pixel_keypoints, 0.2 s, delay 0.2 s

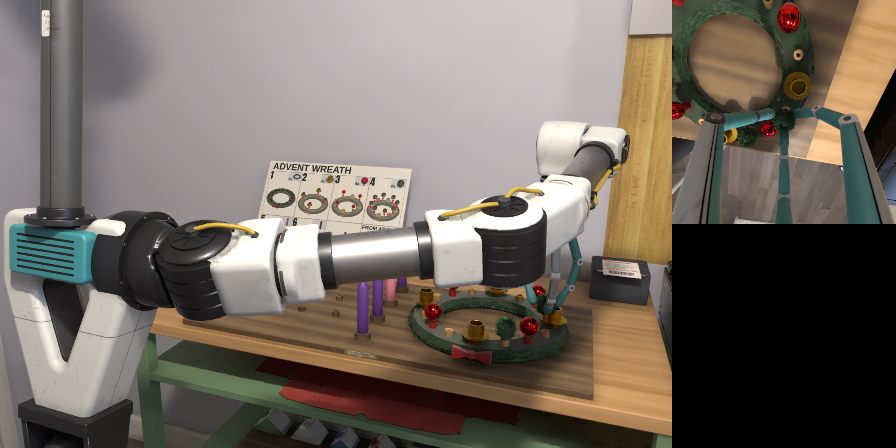R 385 144 1083, -1 97 26, 75 17 -63, 33, tips 0 -22 198, 20 12 199, -20 12 199. Base. Camera 1371, -1 -97 -25

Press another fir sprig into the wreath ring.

R714533501698622496718630505t500516496i475486490m525485490 B500500500
